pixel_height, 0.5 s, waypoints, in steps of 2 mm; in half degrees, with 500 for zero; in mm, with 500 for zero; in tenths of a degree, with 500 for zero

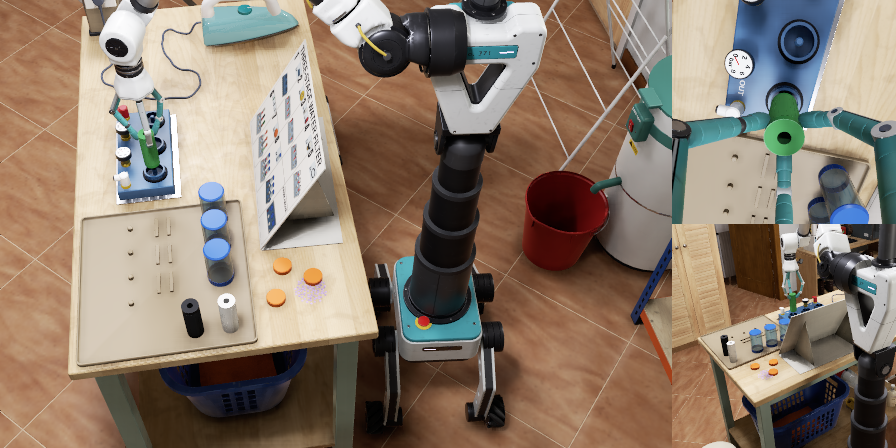R -427 1392 1360, 0 100 0, 99 0 -14, 30, tips 0 -21 199, 19 11 199, -18 11 199. Base. Camera 2414, 1 78 62, 100 -1 0

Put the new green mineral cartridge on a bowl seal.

R145137510500500500485t500510498i487492496m513492496 B500500500
